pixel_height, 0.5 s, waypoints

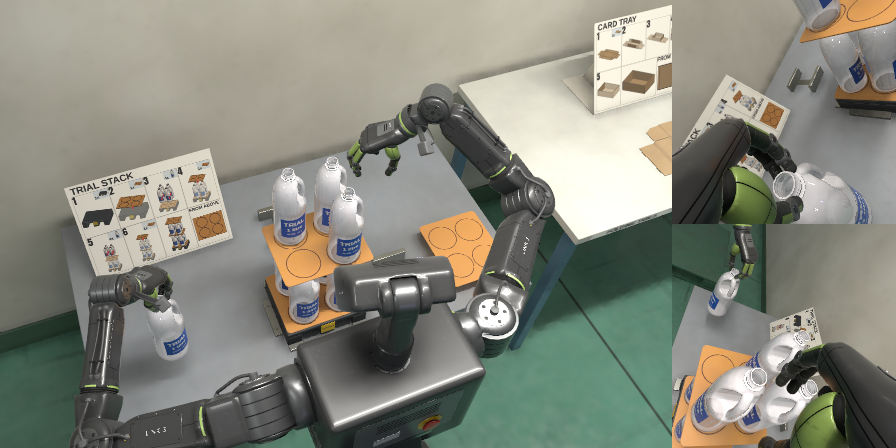R 126 1085 997, -2 100 1, -100 -2 4, 52, tips 15 13 124, 24 80 125, 7 81 125, -10 40 66, -21 39 59. L -356 1325 790, 1 100 0, -31 0 -95, 21, tips 15 -29 124, 23 -65 125, 6 -65 125, -10 -42 56, -22 -42 51. Base. Camera 1684, 3 79 61, 100 -4 0

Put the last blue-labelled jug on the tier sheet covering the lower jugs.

R375168600500500500499t500500500i500499500r500500500l500500500 L214254486500516499485t501490497i499506498m500506498r500500500l500500500 B500500500
